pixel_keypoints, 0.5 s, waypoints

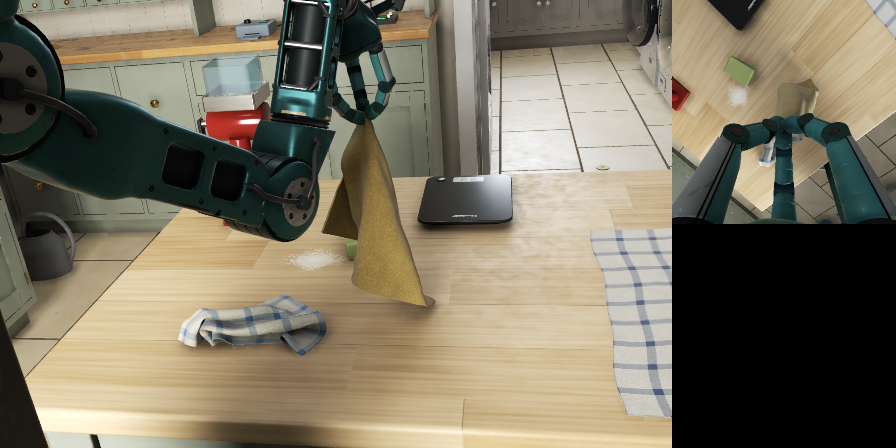R 38 -154 1001, 25 77 59, 6 60 -80, 0, tips 0 -7 153, 7 4 150, -7 4 154. Camera 1466, -11 -90 -41

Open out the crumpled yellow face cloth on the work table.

R505207500525314516529345483t500531478i468481471m539478463
